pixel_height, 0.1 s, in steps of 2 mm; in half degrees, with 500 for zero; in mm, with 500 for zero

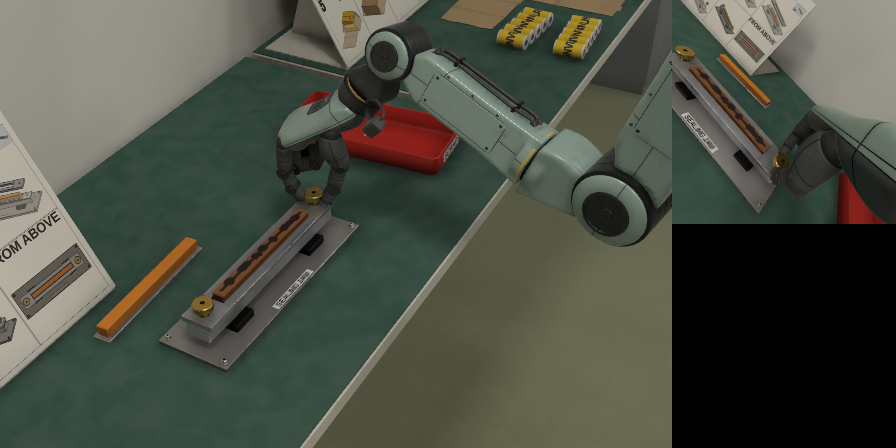R -62 815 1141, 0 100 0, -97 0 25, 11, tips 20 35 148, 21 76 150, 8 54 75, -14 51 67. Camera 1737, -2 61 79, 100 4 0

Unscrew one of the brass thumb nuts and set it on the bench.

R312191461500484500489t501514496i502486496m500500501r500500500
